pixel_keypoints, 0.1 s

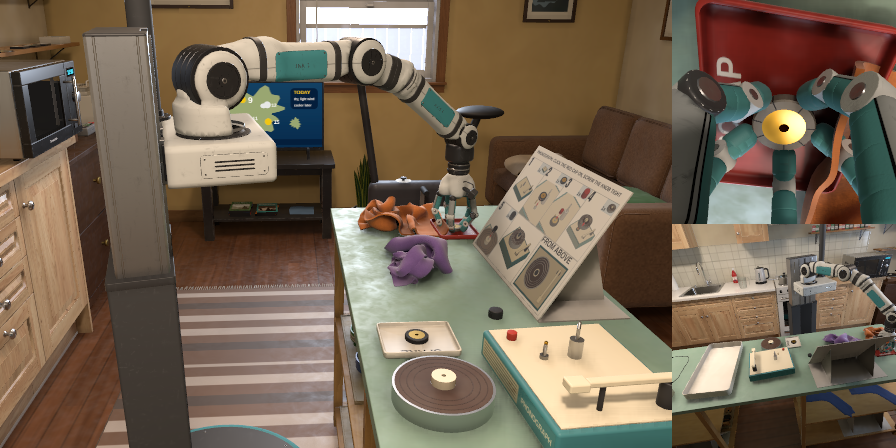R 332 2 1671, 0 94 34, -75 -22 62, 40, tips 0 -27 147, 26 -9 147, 16 22 147, -17 23 147, -27 -9 147. Base. Camera 573, 1 -94 -33

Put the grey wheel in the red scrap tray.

R620439501624503503609498498t500501500i499500500m499500500r499500500l500501500 B500500500
